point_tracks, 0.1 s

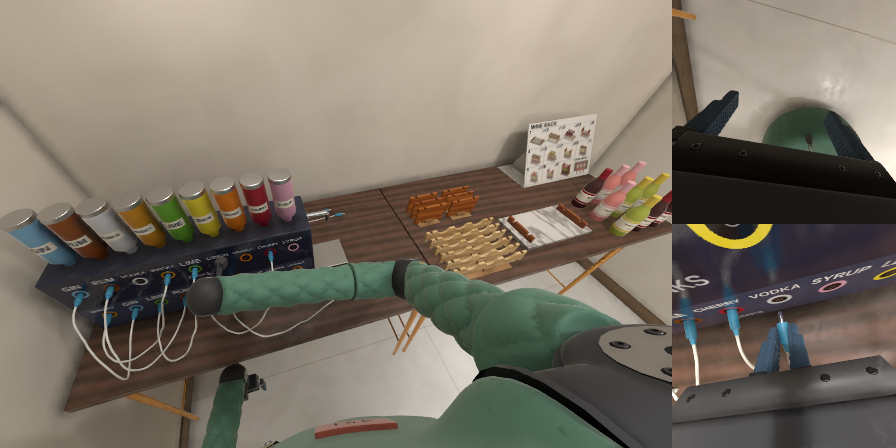R -318 215 775, -15 25 96, 96 -20 20, 12. L -341 657 1003, 0 69 72, 96 -20 19, 110. Base. Camera 1609, 0 -69 -72
0: (218.4, 294.9, 0.660)
1: (224.2, 295.7, 0.772)
2: (235.4, 293.0, 0.778)
10: (239.6, 383.7, 0.917)
11: (264.6, 385.8, 1.016)
12: (230.5, 396.6, 0.991)
base: (0.000, 0.000, 0.000)

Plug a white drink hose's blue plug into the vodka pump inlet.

0: (220.1, 297.3, 0.671)
1: (227.5, 297.3, 0.784)
2: (234.3, 295.6, 0.788)
10: (239.7, 383.7, 0.917)
11: (264.7, 385.8, 1.016)
12: (230.5, 396.6, 0.991)
